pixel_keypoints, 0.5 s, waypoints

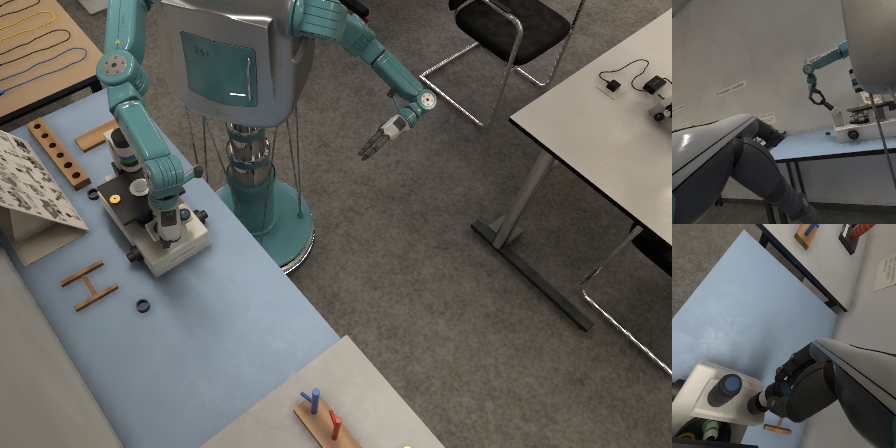R -413 7 1425, -41 7 91, 17 98 0, 22, tips 15 28 124, 22 64 125, 3 65 126. L 89 -222 1727, -72 58 38, 19 -36 91, 96, tips 15 12 123, 21 -106 124, 4 -106 125. Base. Camera 1471, 6 -54 -84

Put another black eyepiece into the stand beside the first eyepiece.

R336496505328495504330511504t501518495i499490496m501493497 L560347500 B500500500
